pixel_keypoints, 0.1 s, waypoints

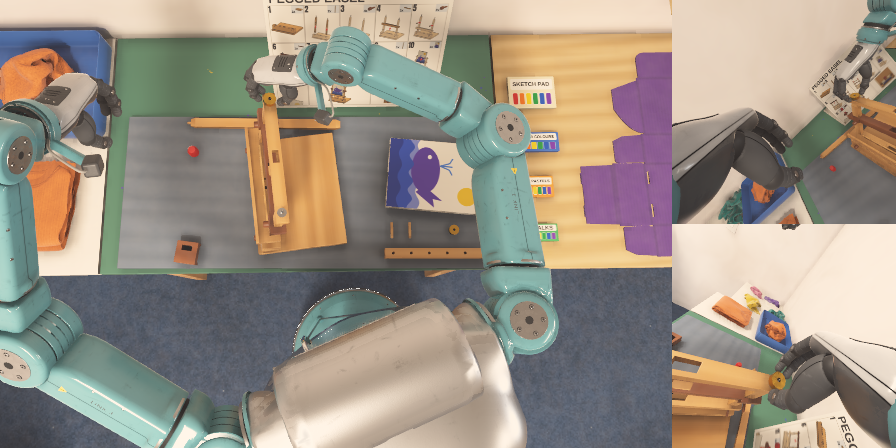R -125 -242 878, -20 20 96, -93 -36 -12, 26, tips 14 27 124, 24 68 125, 7 68 125. L -339 -147 681, -1 18 98, -5 98 -18, 33, tips 15 -23 125, 24 -70 125, 7 -71 126. Base. Camera 1154, 0 -18 -98

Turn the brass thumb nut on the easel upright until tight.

R440260501448310504421309496t501498500i500500500m500501500 L225295501269379500274324502t500499500i500499500m500500500 B500500500
